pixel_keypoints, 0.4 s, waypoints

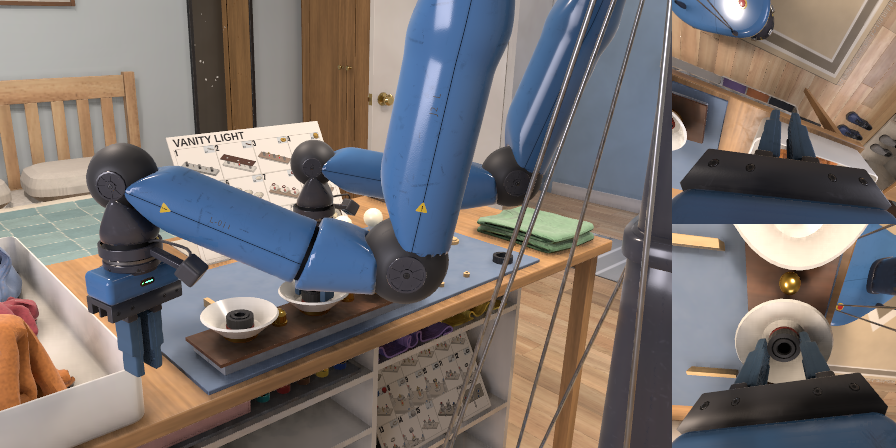R -37 113 1101, -1 95 31, 83 18 -53, 43. L -231 162 760, 0 95 31, -62 24 -75, 14. Base. Camera 1319, 0 -95 -31

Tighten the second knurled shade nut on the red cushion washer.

R476498500477587508477605492 L297561501295709500319692500 B500500500
